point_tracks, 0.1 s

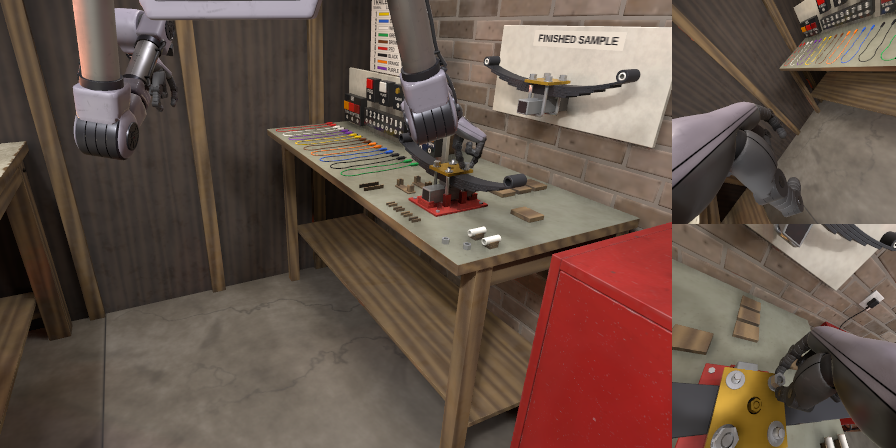R 362 -167 1248, 1 90 43, 100 1 -3, 3, tips 10 35 124, 22 61 125, 5 45 63, -12 42 56, -28 39 51. L -449 -307 1187, 0 91 42, 0 42 -91, 38, tips 15 -10 115, 24 -82 117, 5 -43 74, -11 -40 66, -27 -38 59. Base. Camera 1353, -1 -91 -41
0: (471.1, 119.4, 1.197)
1: (461.6, 162.8, 1.249)
2: (469.9, 162.8, 1.248)
3: (0.010, 0.035, 0.124)
4: (0.022, 0.061, 0.125)
5: (0.005, 0.045, 0.063)
6: (-0.012, 0.042, 0.056)
7: (-0.028, 0.039, 0.051)
10: (156.8, 57.8, 1.137)
11: (160.6, 108.2, 1.161)
12: (168.2, 104.3, 1.214)
13: (0.015, -0.010, 0.115)
14: (0.024, -0.082, 0.117)
15: (0.005, -0.043, 0.074)
16: (-0.011, -0.040, 0.066)
17: (-0.027, -0.038, 0.059)
base: (0.000, 0.000, 0.000)

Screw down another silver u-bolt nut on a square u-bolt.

0: (471.9, 119.2, 1.201)
1: (463.0, 163.2, 1.247)
2: (469.4, 162.1, 1.256)
3: (0.012, 0.034, 0.124)
4: (0.022, 0.060, 0.124)
7: (-0.028, 0.040, 0.051)
10: (156.8, 57.7, 1.137)
11: (160.7, 108.1, 1.161)
12: (168.2, 104.2, 1.213)
13: (0.016, -0.010, 0.115)
